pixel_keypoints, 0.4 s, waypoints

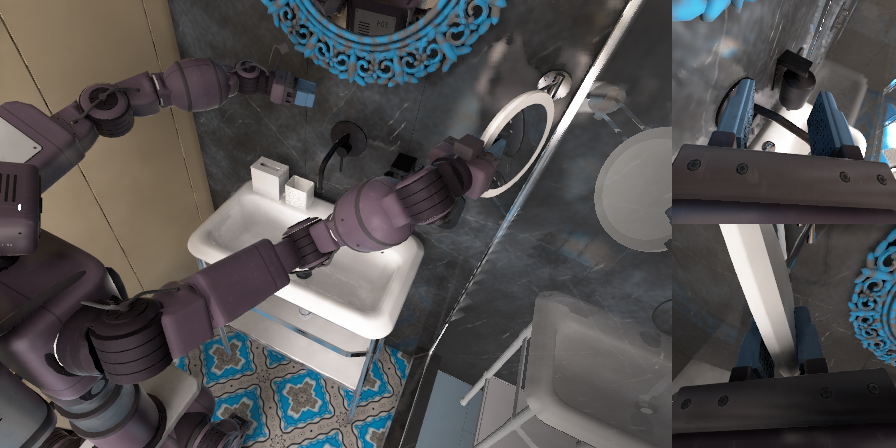R 257 -128 636, 73 -49 47, -68 -51 52, 21. L -72 -360 1049, 96 19 21, 1 73 -69, 50. Camera 1866, 7 -69 -72

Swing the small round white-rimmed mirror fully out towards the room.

R647460461687408480675401462 L431289499473315499474297499
